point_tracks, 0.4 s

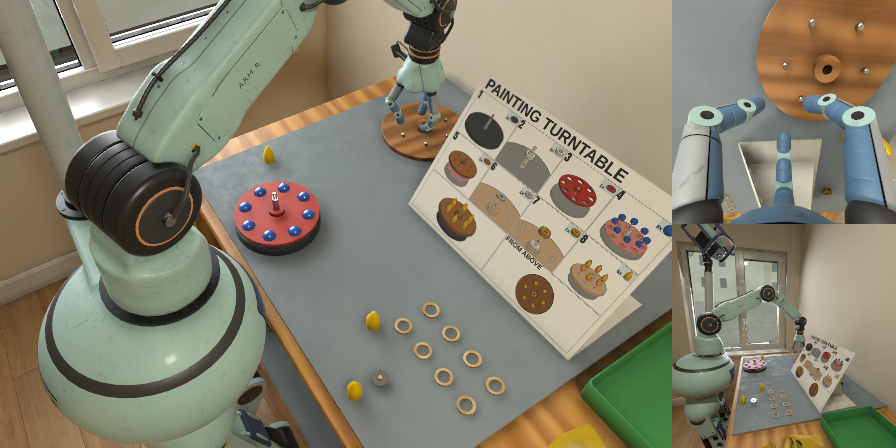R 171 -227 1167, 1 65 76, 100 -1 -1, 47, tips 0 -31 147, 27 16 147, -28 16 146. Base. Camera 844, -1 -65 -76
0: (421.0, 68.3, 1.076)
1: (399.3, 117.1, 1.168)
2: (430.7, 116.7, 1.167)
3: (0.000, -0.031, 0.147)
4: (0.027, 0.016, 0.147)
5: (-0.028, 0.016, 0.146)
base: (0.000, 0.000, 0.000)

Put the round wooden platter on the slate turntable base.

0: (427.3, 61.0, 1.090)
1: (405.5, 107.2, 1.187)
2: (436.1, 112.2, 1.175)
4: (0.028, 0.016, 0.147)
